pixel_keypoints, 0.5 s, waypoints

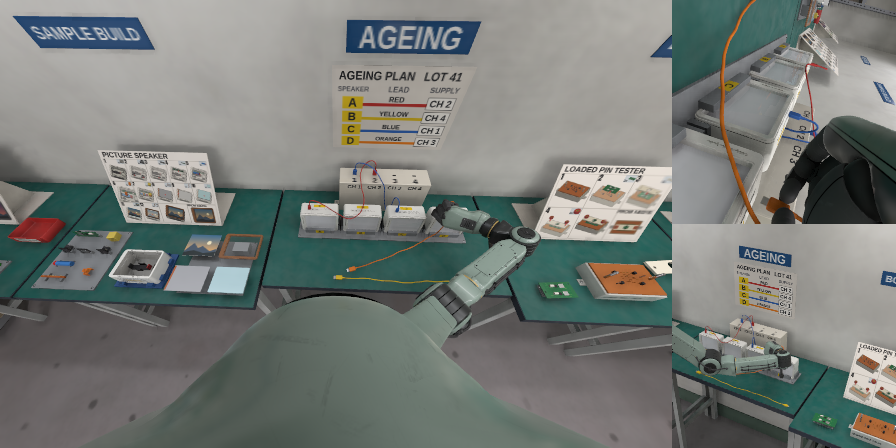R 405 -62 839, 0 -54 84, -100 -5 -3, 0, tips 22 42 129, 24 68 131, 8 53 80, -13 50 71. Base. Camera 1575, 0 -58 -81

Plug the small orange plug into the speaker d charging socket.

R619502509609475505601476507t500503499i500497499m500500500r500500501
